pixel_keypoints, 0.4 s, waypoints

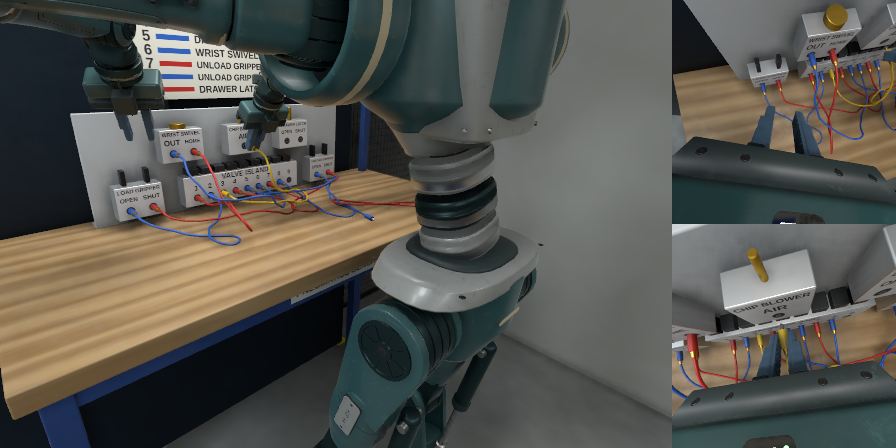R -211 -202 960, -40 60 69, 73 -24 64, 11. L -367 -171 706, -18 57 80, 96 -9 28, 26. Base. Camera 345, 3 -93 -38

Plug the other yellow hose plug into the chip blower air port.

R425322512410379515417377508 L287278500 B500500500
